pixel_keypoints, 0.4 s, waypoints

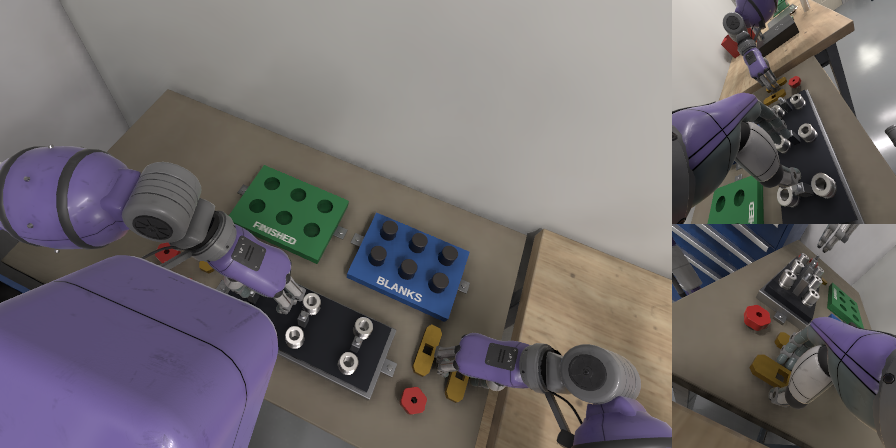R 210 252 672, -7 48 87, -91 -39 15, 35, tips 15 23 124, 24 73 125, 7 73 125, -10 42 57. L -108 110 604, -7 48 87, -96 -26 7, 45, tips 15 -17 124, 23 -76 126, 6 -77 125, -10 -40 66. Camera 709, 7 -48 -87

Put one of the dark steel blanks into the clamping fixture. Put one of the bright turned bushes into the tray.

R652702500642735499605709501t500493500i500503500m500504500r500498508 L420561499t500500500i500501500m500500500r500500499
